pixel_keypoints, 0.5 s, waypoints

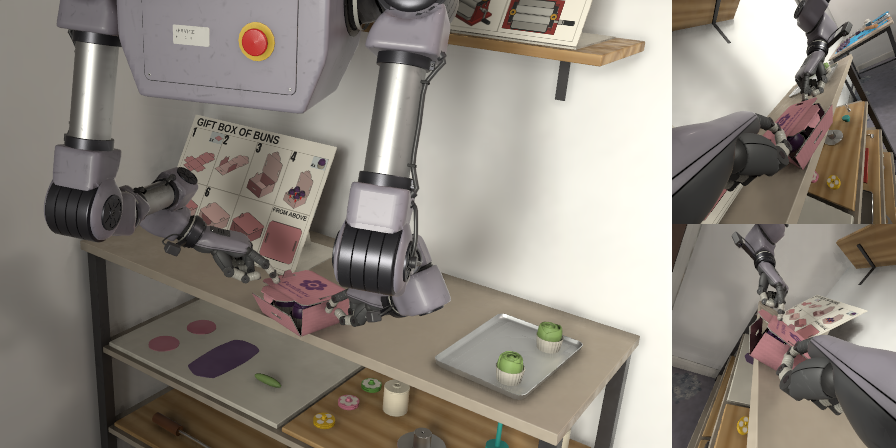R 28 200 1529, -27 77 57, -51 -62 60, 0, tips 32 78 94, 27 111 121, 5 40 64, -11 38 58, -27 36 55. L -178 123 1609, 26 88 39, -95 30 -4, 0, tips 33 -78 95, 26 -110 121, 5 -40 63, -11 -38 58, -27 -36 55. Base. Camera 764, 4 -93 -36

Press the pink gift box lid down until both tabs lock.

R533590501517667500511656501t500500500i500500500m500500500r500500500l500500500 L388520502403602502412598502t500499500i500501500m500500500r500501501l500500500 B500500500
